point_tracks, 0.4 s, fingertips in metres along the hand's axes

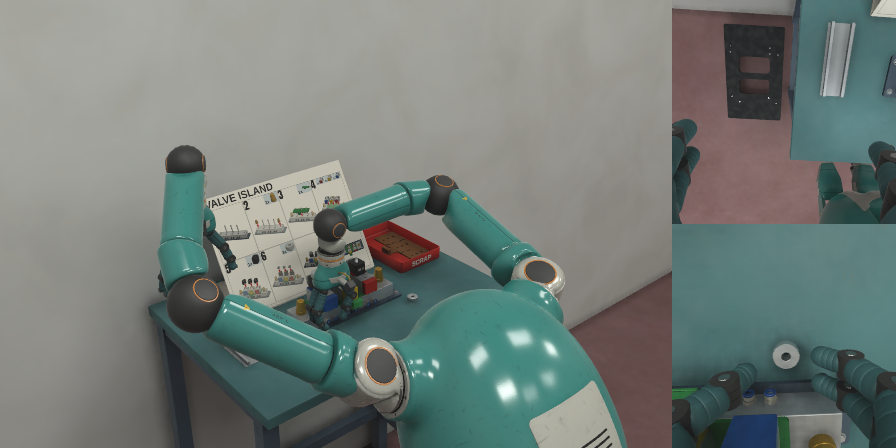R -7 214 1739, 3 90 43, -80 28 -54, 41, tips 0 -30 145, 12 29 147, -12 29 146. L -270 101 1514, 3 90 44, 79 -29 54, 126, tips 0 75 145, 12 -74 147, -12 -74 147. Base. Camera 1007, -3 -90 -44
0: (330.4, 270.9, 1.687)
1: (342.6, 312.4, 1.756)
2: (321.0, 321.7, 1.723)
3 thumb: (0.000, -0.030, 0.145)
4 index: (0.012, 0.029, 0.147)
5 middle: (-0.012, 0.029, 0.146)
10: (191.6, 219.3, 1.461)
11: (230.3, 262.4, 1.553)
12: (164.6, 286.2, 1.474)
13 thumb: (0.000, 0.075, 0.145)
14 index: (0.012, -0.074, 0.147)
15 middle: (-0.012, -0.074, 0.147)
base: (0.000, 0.000, 0.000)

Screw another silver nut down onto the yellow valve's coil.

0: (330.4, 274.2, 1.692)
1: (341.0, 316.1, 1.758)
2: (322.4, 324.2, 1.729)
3 thumb: (0.000, -0.026, 0.145)
4 index: (0.012, 0.024, 0.147)
5 middle: (-0.012, 0.024, 0.146)
10: (191.7, 219.4, 1.461)
11: (230.3, 262.5, 1.553)
12: (164.6, 286.3, 1.474)
